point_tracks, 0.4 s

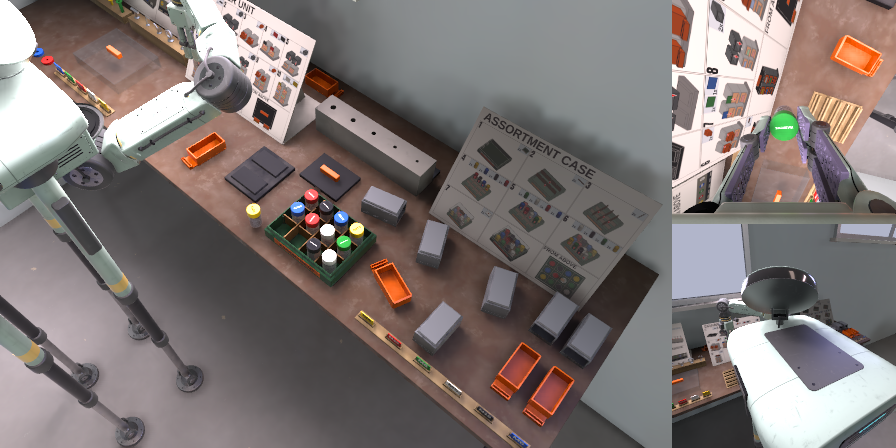R -372 -470 1450, 0 56 83, -42 75 -51, 33. Base. Camera 1143, 0 -56 -83
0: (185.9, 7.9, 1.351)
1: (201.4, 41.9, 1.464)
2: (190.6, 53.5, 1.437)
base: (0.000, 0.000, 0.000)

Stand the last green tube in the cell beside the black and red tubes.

0: (206.0, 36.2, 1.291)
1: (221.6, 71.3, 1.400)
2: (208.5, 80.8, 1.380)
